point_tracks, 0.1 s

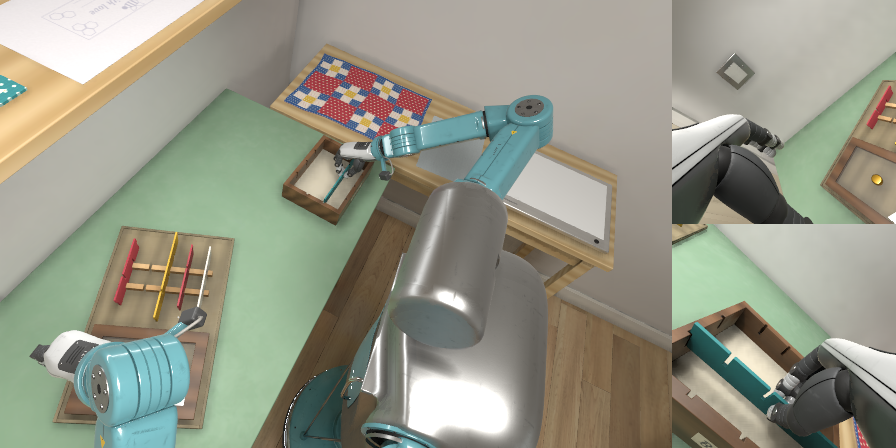R 23 -143 1210, -26 52 81, -86 -51 6, 0, tips 14 40 124, 20 54 125, 4 55 125. L -307 196 561, -19 55 81, 92 38 -4, 96, tips 15 12 123, 21 -106 124, 4 -106 125. Base. Camera 1779, 19 -55 -81
0: (355.9, 143.7, 1.112)
1: (346.3, 174.1, 1.209)
2: (340.2, 170.5, 1.210)
3: (0.014, 0.040, 0.124)
4: (0.020, 0.054, 0.125)
5: (0.004, 0.055, 0.125)
10: (71.9, 343.0, 0.464)
11: (140.0, 390.5, 0.559)
12: (59.8, 355.6, 0.563)
13: (0.015, 0.012, 0.123)
14: (0.021, -0.106, 0.124)
15: (0.004, -0.106, 0.125)
base: (0.000, 0.000, 0.000)

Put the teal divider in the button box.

0: (355.5, 143.4, 1.112)
1: (346.0, 174.1, 1.209)
2: (339.9, 170.6, 1.210)
3: (0.015, 0.049, 0.121)
4: (0.020, 0.049, 0.123)
5: (0.004, 0.053, 0.124)
